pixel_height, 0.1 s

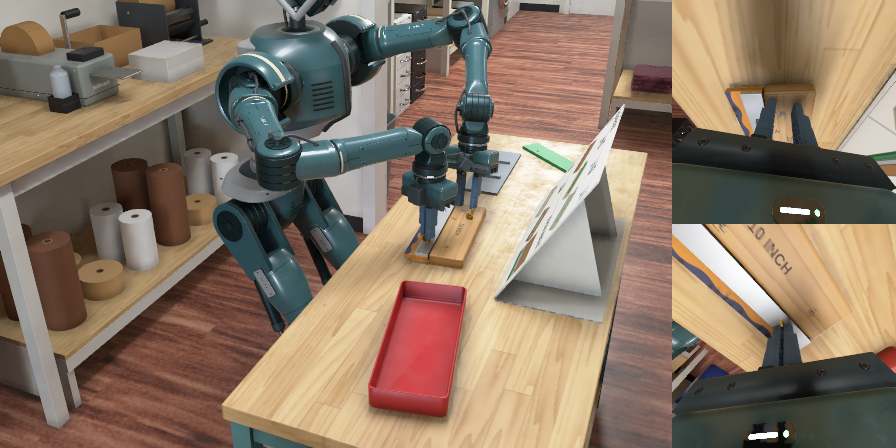R 169 712 1329, 0 100 0, 65 0 -76, 2. L 274 721 1484, -8 98 -20, 81 -5 -58, 22. Base. Camera 760, -1 46 89, 100 3 0

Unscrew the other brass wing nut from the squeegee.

R427231048500448500498 L466203034500500500501 B500500500
